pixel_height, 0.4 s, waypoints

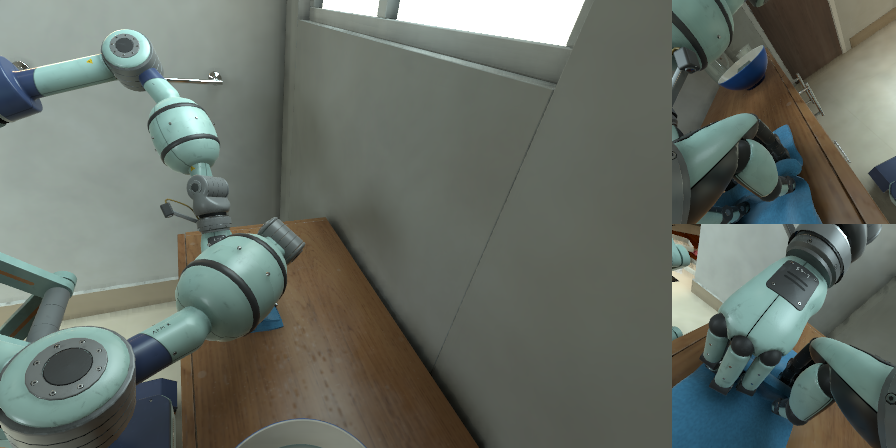R -111 527 546, 0 100 1, -43 0 90, 7, tips 16 34 124, 23 56 125, 5 56 125, -13 53 122. L -186 527 512, 0 100 0, -43 0 90, 10, tips 14 -33 124, 21 -58 126, 4 -58 125, -13 -55 122. Camera 548, 6 53 84, 99 -11 0

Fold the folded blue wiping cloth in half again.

R256288019500500500493t500508498i498492498m500496499r500497499 L216297017500500501491t503485496i499510497m501504499r500503499
